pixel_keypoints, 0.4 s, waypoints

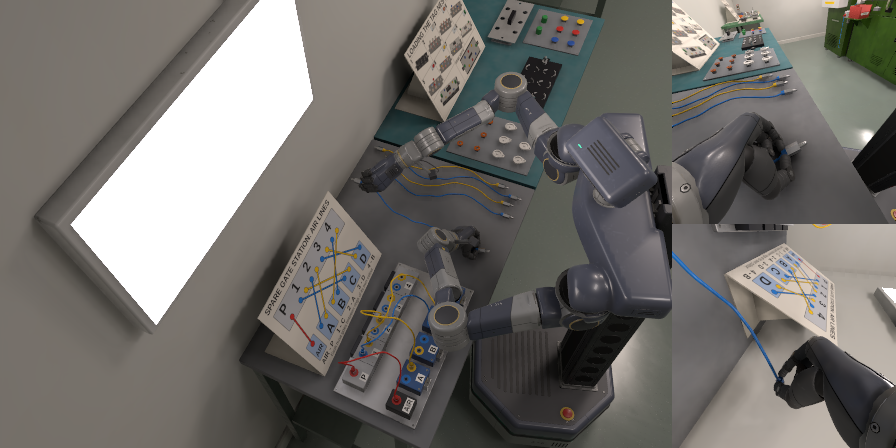R 85 -126 1847, -67 6 74, -45 76 -47, 0, tips 15 36 123, 16 58 125, 7 44 66, -10 42 59, -22 41 53. L 432 84 1863, 53 60 60, -36 80 -48, 0, tips 18 -35 106, 19 -55 107, 7 -44 67, -10 -40 60, -21 -39 54. Base. Camera 1633, -11 -55 -83

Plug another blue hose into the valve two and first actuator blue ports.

R555436483528441486525448486t500503499i500497499m500500500r500500500l500500500 L624502490638540491640532491t500494497i501506497m500499496r500498496l500498498 B500500500
